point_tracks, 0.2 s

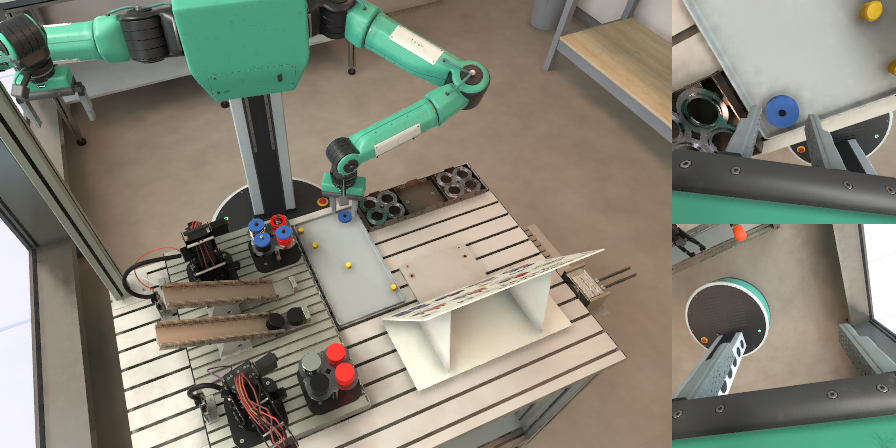R -633 -247 1173, 1 61 79, -98 17 -13, 110. L 22 -39 1405, 2 62 79, -98 -14 13, 46. Base. Camera 1926, -1 -62 -78
0: (39.1, 73.2, 1.078)
1: (92.2, 113.0, 1.181)
2: (33.9, 121.0, 1.165)
10: (342.8, 179.4, 1.310)
11: (331.4, 207.3, 1.409)
12: (354.7, 210.6, 1.400)
base: (0.000, 0.000, 0.000)

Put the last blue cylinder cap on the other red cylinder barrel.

0: (39.1, 73.3, 1.078)
1: (92.2, 113.1, 1.181)
2: (33.8, 121.1, 1.165)
10: (343.3, 181.7, 1.318)
11: (332.1, 208.9, 1.417)
12: (355.1, 212.9, 1.407)
